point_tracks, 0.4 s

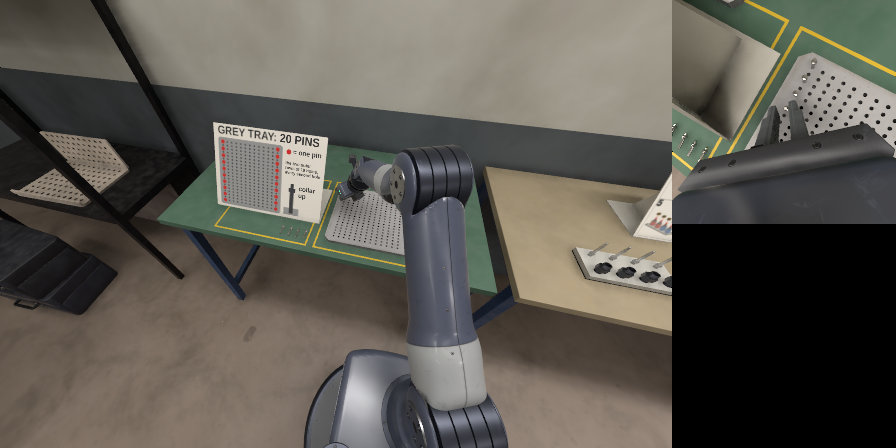R 32 -103 877, -28 22 94, 85 -40 35, 16. Base. Camera 665, 0 -64 -77
0: (354.9, 183.4, 0.765)
1: (339.4, 197.2, 0.871)
2: (347.5, 193.7, 0.884)
base: (0.000, 0.000, 0.000)

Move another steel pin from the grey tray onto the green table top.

0: (355.0, 184.7, 0.770)
1: (339.4, 198.0, 0.876)
2: (347.4, 194.5, 0.888)
